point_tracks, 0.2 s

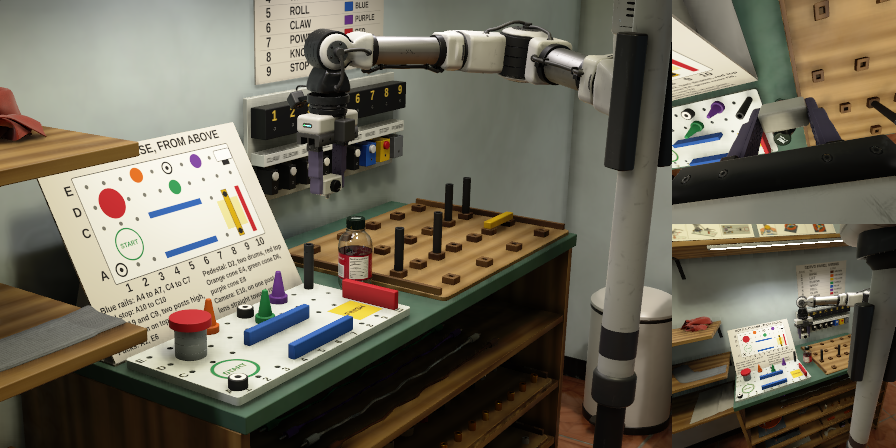R -14 -68 1728, -1 96 26, 58 -21 78, 51. Base. Camera 568, 1 -96 -27
0: (327.1, 112.0, 1.696)
1: (313.8, 186.4, 1.700)
2: (338.7, 178.9, 1.756)
base: (0.000, 0.000, 0.000)

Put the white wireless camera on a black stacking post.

0: (319.4, 115.9, 1.647)
1: (307.6, 192.0, 1.655)
2: (329.9, 185.2, 1.702)
